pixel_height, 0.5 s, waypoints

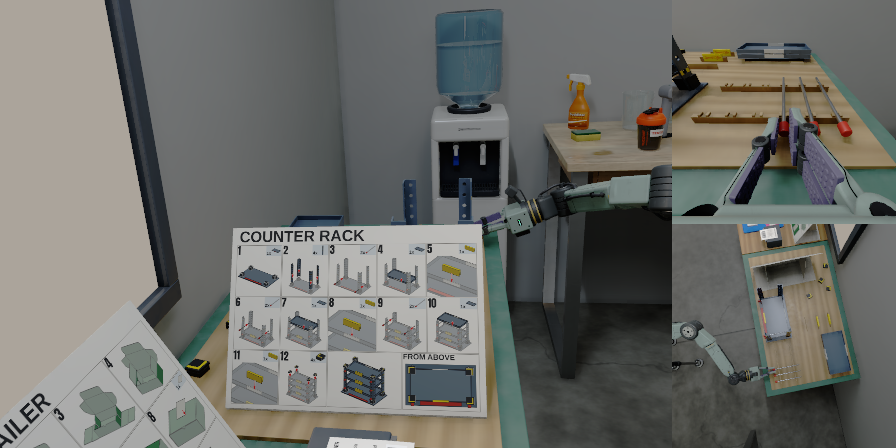R 317 589 1521, -92 34 18, 19 0 98, 13. Base. Camera 627, -2 33 94, 100 7 0

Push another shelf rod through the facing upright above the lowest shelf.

R512198158502509506487
